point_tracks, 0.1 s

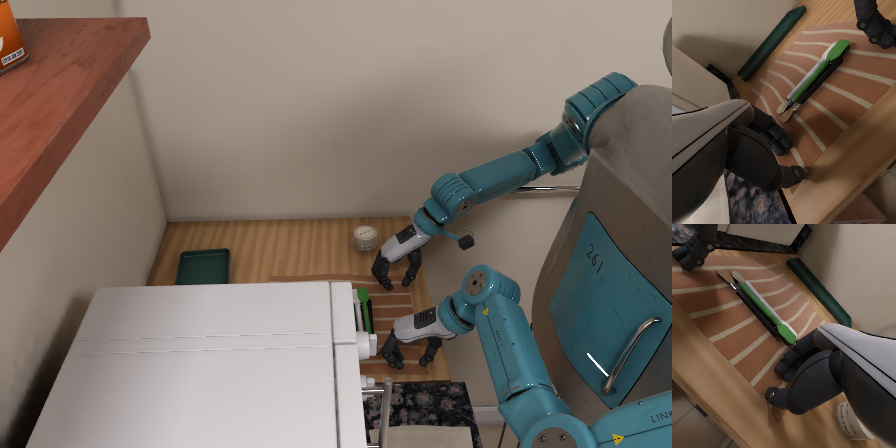R 128 122 1136, 1 80 60, -98 12 -14, 20, tips 16 30 124, 21 64 125, 4 64 125. L 135 242 975, 0 79 61, 100 6 -8, 26, tips 15 -26 124, 21 -67 125, 4 -67 125. Base. Camera 1704, 0 -80 -60
0: (399.9, 236.1, 1.064)
1: (405.4, 279.9, 1.139)
2: (387.1, 282.5, 1.134)
3: (0.016, 0.030, 0.124)
4: (0.021, 0.064, 0.125)
5: (0.004, 0.064, 0.125)
10: (416.3, 312.0, 0.902)
11: (423.4, 359.2, 0.973)
12: (397.4, 357.3, 0.977)
13: (0.015, -0.026, 0.124)
14: (0.021, -0.067, 0.125)
15: (0.004, -0.067, 0.125)
base: (0.000, 0.000, 0.000)

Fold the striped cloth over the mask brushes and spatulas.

0: (399.9, 237.4, 1.067)
1: (406.1, 280.9, 1.142)
2: (387.7, 283.5, 1.137)
5: (0.004, 0.065, 0.125)
10: (416.0, 313.6, 0.904)
11: (423.2, 360.7, 0.975)
12: (397.8, 359.0, 0.979)
13: (0.015, -0.029, 0.124)
14: (0.021, -0.065, 0.126)
15: (0.004, -0.066, 0.126)
